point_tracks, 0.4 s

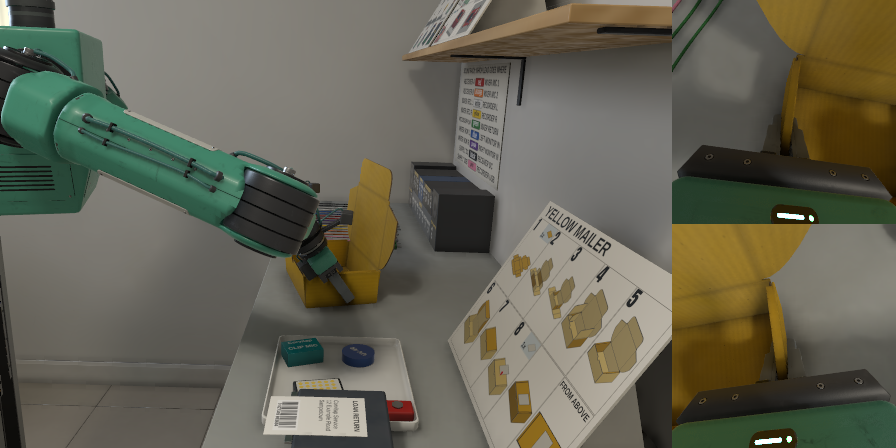R 21 143 1162, 53 77 35, 25 25 -93, 9. L -42 80 1369, 54 76 36, 26 26 -93, 9. Base. Camera 457, 3 -97 -25
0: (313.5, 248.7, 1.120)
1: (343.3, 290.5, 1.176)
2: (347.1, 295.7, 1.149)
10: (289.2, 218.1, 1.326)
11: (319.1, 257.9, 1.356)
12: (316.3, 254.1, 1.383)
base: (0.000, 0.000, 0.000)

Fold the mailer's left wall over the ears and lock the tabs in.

0: (313.3, 254.0, 1.123)
1: (343.3, 295.6, 1.177)
2: (346.8, 300.4, 1.153)
10: (290.4, 226.0, 1.330)
11: (319.2, 265.9, 1.360)
12: (316.7, 262.4, 1.385)
